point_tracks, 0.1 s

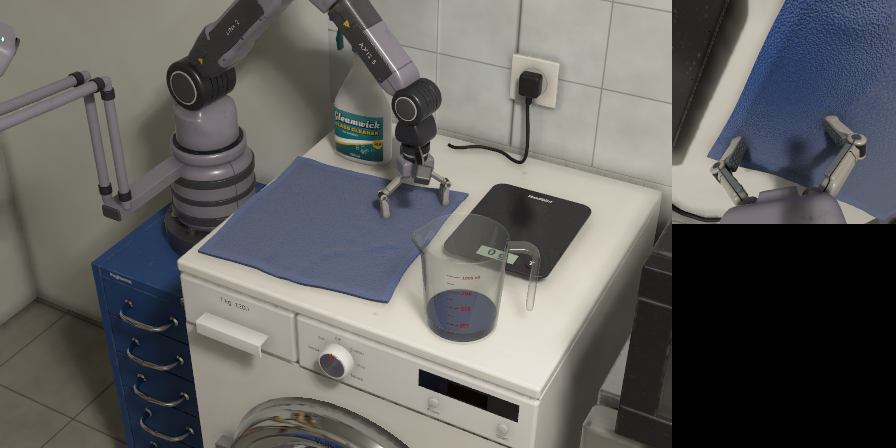R 128 -22 1699, 2 83 56, -94 20 -26, 92. Camera 939, -3 -83 -56
0: (414.6, 145.6, 1.632)
1: (444.5, 202.5, 1.714)
2: (381.5, 216.2, 1.684)

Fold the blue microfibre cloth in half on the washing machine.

0: (414.5, 141.7, 1.628)
1: (444.6, 198.9, 1.710)
2: (381.5, 212.7, 1.681)
